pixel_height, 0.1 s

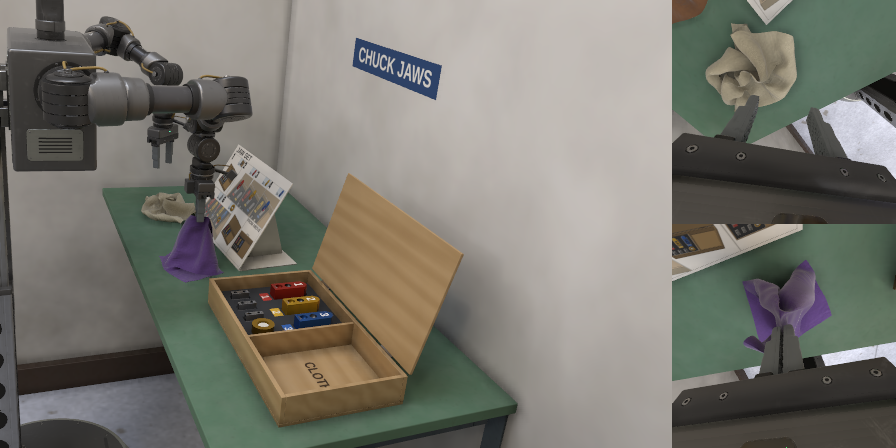R -308 725 1849, 0 100 0, 42 0 -91, 2. L -493 676 2182, 1 100 1, -35 2 -94, 60. Base. Camera 880, 4 35 93, 99 -12 0

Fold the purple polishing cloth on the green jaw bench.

R203222135500500500498 B500500500
